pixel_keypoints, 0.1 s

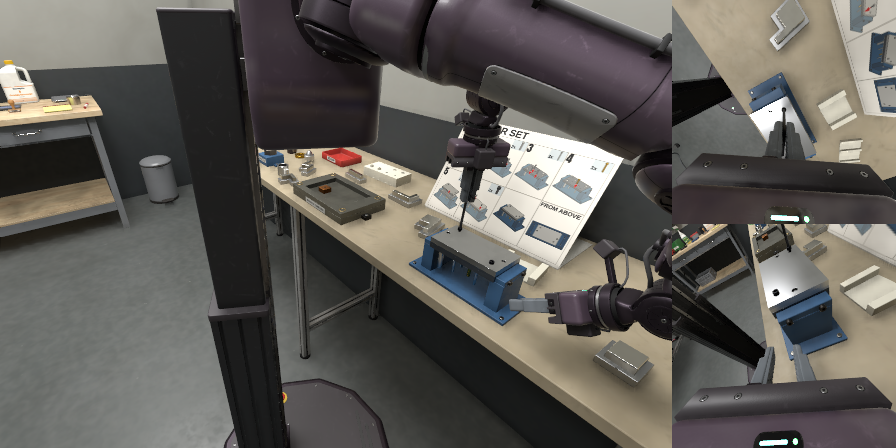R 342 148 641, -50 17 85, 86 4 50, 26. L 285 -61 758, -1 87 49, 100 -2 5, 5. Base. Camera 510, 1 -87 -49

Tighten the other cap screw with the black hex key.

R758621500 L640375501633457496624456505 B500500500
